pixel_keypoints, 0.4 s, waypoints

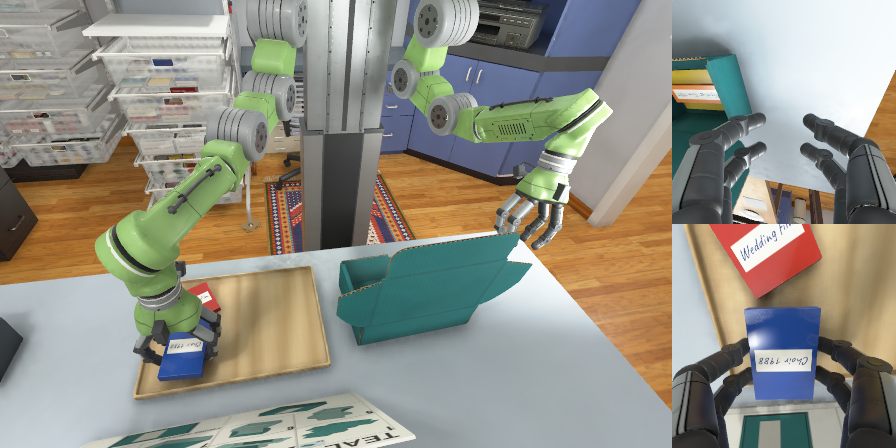R -268 220 602, -5 76 65, 99 -5 14, 64, tips 19 -40 146, 18 40 146, -18 39 146, -18 -41 146. L 388 30 711, -20 89 40, 96 10 25, 39, tips 18 27 147, 18 -27 146, -18 -28 146, -18 27 147. Base. Camera 1500, 5 -75 -65

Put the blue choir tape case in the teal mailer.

R346572437343645447384639445t500524495i500466491m500466491r500535491 L707440500694521501669517499t500500500i500499500m500500500r500501500 B500500500
